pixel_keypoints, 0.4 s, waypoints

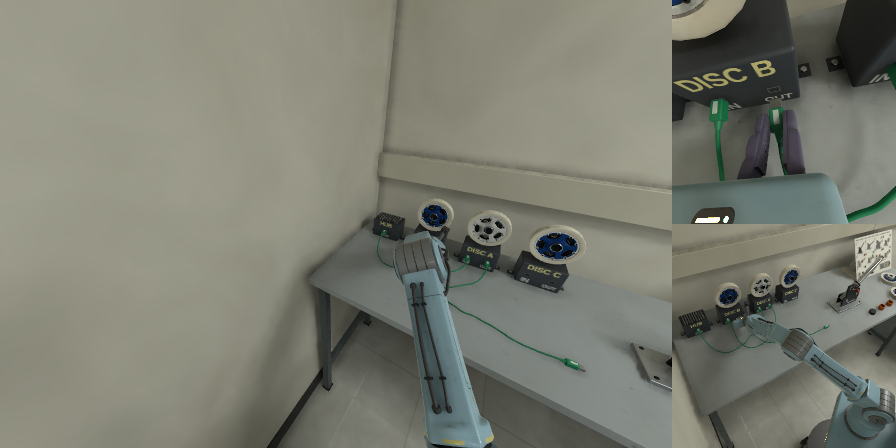R 419 114 968, 47 13 87, 83 27 -49, 15. Base. Camera 626, 0 -87 -50

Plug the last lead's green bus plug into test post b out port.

R595534507596534502600536510 B500500500
